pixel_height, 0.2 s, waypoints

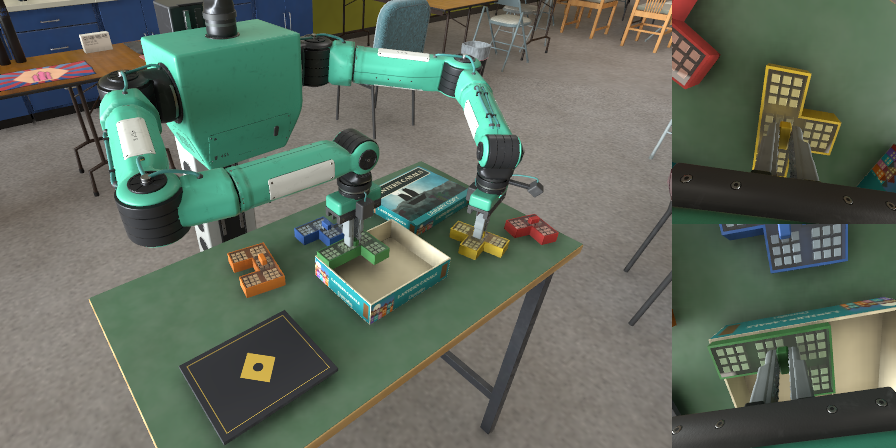R 38 600 775, 0 100 0, 79 0 61, 11. L 342 641 857, 0 100 0, -60 0 -80, 12. Base. Camera 681, 0 59 81, 100 0 0

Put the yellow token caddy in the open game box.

R350241071500500500489 L479230039500500500488 B500500500
